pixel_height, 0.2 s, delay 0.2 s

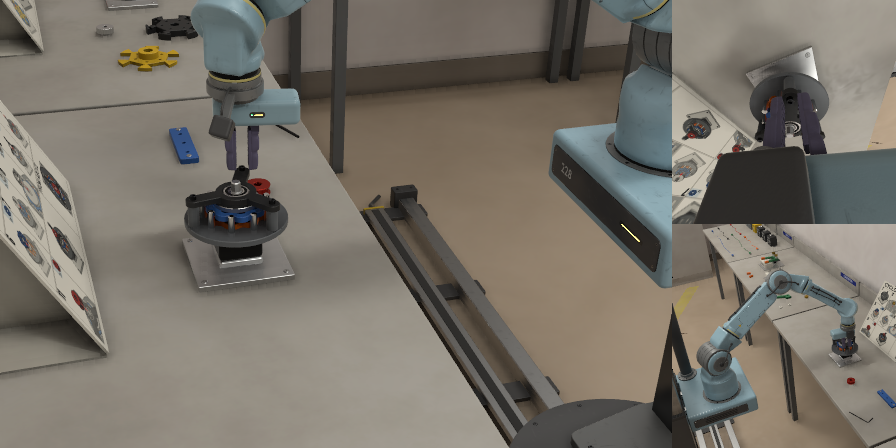R -110 626 1261, 0 100 1, 99 0 13, 14. Base. Camera 743, 1 49 87, 100 -2 0

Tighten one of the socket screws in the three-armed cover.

R237160116500432500500 B500500500
